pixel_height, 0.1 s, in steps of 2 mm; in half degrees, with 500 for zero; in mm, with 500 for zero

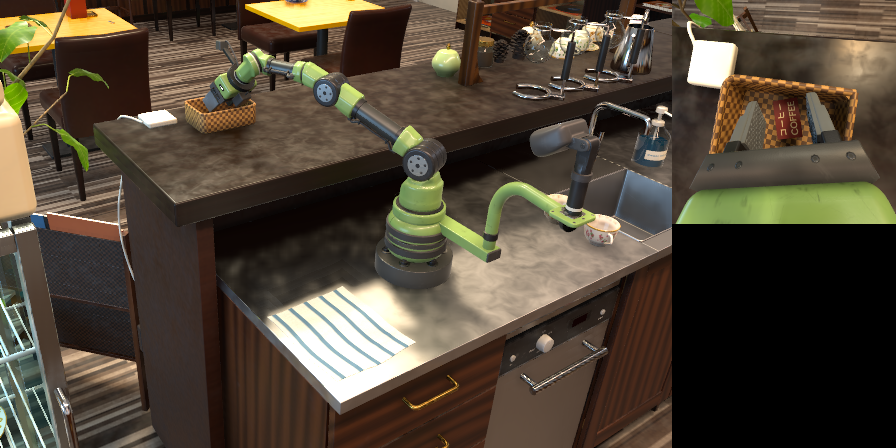R -267 609 1670, -57 69 44, 61 0 79, 52. Camera 1695, 2 49 87, 100 -4 0

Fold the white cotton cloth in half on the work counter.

R218098545500500501500
